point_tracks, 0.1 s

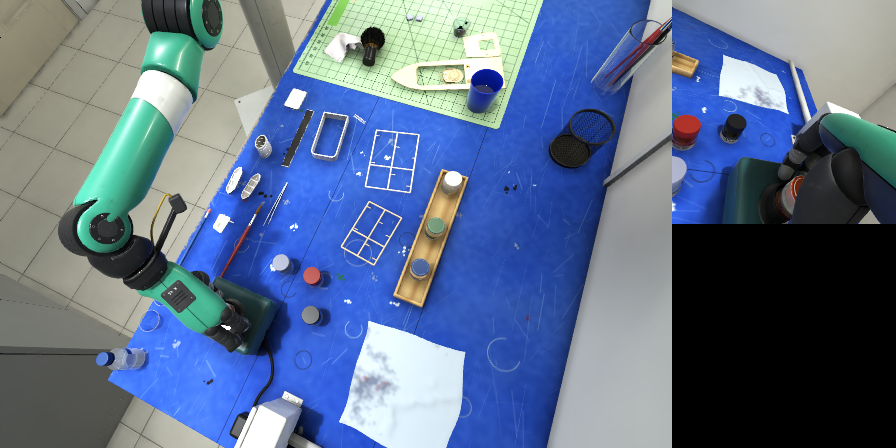R -201 159 677, 11 35 93, 66 68 -33, 55, tips 22 20 153, 30 95 155, 6 96 155. Camera 1513, -11 -34 -93
0: (196.1, 299.6, 0.565)
1: (215.1, 294.4, 0.689)
2: (237.7, 325.0, 0.664)
3: (0.022, 0.020, 0.153)
4: (0.030, 0.095, 0.155)
5: (0.006, 0.096, 0.155)

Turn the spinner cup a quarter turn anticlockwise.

0: (196.1, 299.8, 0.565)
1: (214.2, 293.4, 0.690)
2: (238.6, 326.5, 0.663)
3: (0.022, 0.017, 0.153)
4: (0.029, 0.098, 0.155)
5: (0.006, 0.099, 0.155)
